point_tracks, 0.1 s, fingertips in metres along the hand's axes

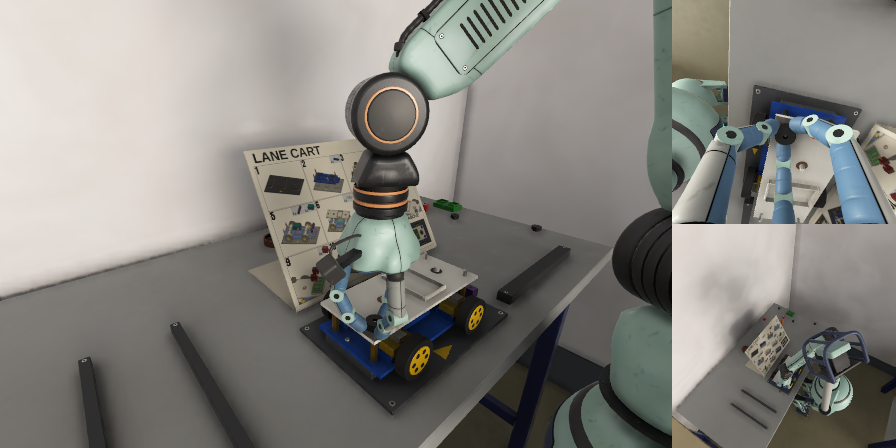R 50 124 420, 1 93 37, -38 -33 86, 18, tips 0 -15 147, 16 7 146, -17 9 146. Base. Camera 360, 0 -93 -37
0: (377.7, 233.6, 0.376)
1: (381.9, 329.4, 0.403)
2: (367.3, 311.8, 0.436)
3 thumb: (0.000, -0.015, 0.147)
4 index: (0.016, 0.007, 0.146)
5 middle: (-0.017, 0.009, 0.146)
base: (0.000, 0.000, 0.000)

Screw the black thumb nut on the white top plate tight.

0: (377.8, 232.9, 0.378)
1: (374.2, 325.1, 0.411)
2: (374.2, 313.7, 0.432)
3 thumb: (0.000, -0.003, 0.141)
4 index: (-0.004, 0.004, 0.137)
5 middle: (-0.003, -0.001, 0.138)
